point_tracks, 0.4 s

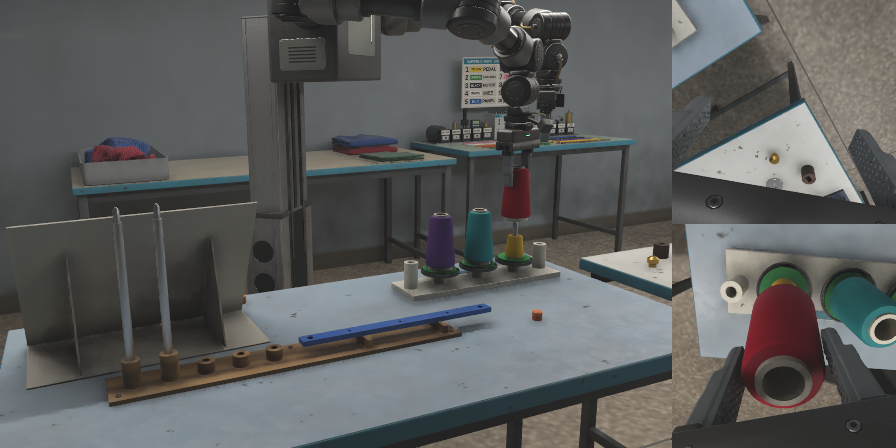R 431 -106 1523, 2 97 22, -76 16 -63, 58. L 574 -243 1753, 2 98 22, 35 -21 91, 110. Camera 485, -2 -98 -22
0: (517.8, 128.0, 1.496)
1: (525.0, 176.8, 1.547)
2: (506.1, 180.6, 1.498)
10: (546.4, 89.8, 1.727)
11: (545.2, 132.4, 1.813)
12: (542.9, 136.6, 1.694)

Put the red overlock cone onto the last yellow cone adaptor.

0: (517.6, 132.5, 1.498)
1: (524.1, 181.3, 1.547)
2: (506.7, 184.9, 1.502)
10: (546.3, 89.7, 1.727)
11: (545.1, 132.4, 1.812)
12: (542.9, 136.5, 1.694)
